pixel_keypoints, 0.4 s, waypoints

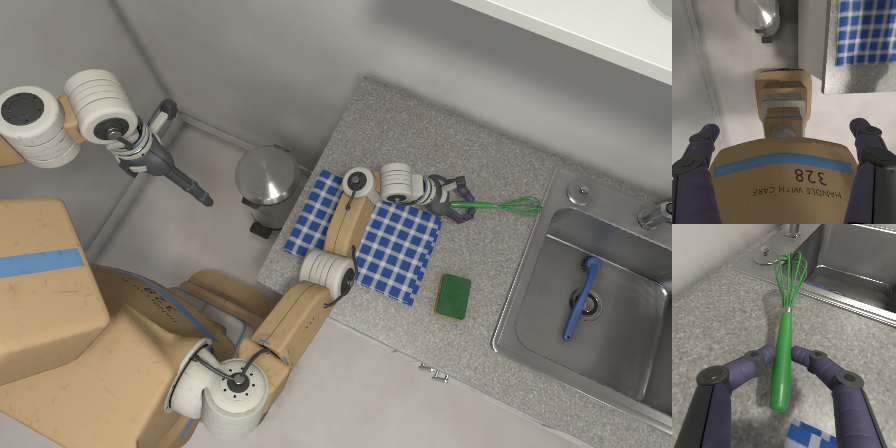R 313 -45 1044, 81 17 56, 0 96 -29, 10, tips 0 -15 145, 0 12 145. L -285 -71 762, -2 29 96, 90 42 -11, 126, tips 0 75 146, 0 -74 147. Camera 1956, 1 -29 -96

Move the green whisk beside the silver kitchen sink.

R618501464654513462654525465t500516493i500477488 L305389500370463500297411500
